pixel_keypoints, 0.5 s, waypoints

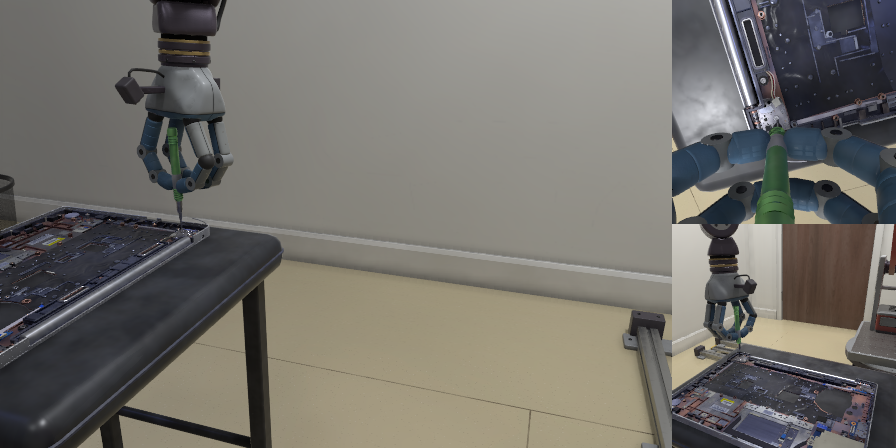R -186 -43 752, -6 96 29, -83 -21 52, 5, tips 18 -14 131, 18 7 131, -18 4 133, -18 -5 133. Camera 751, 0 -94 -34

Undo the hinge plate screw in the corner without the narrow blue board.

R357304470355455479360447487t500514492i501478483m500475479r500525479
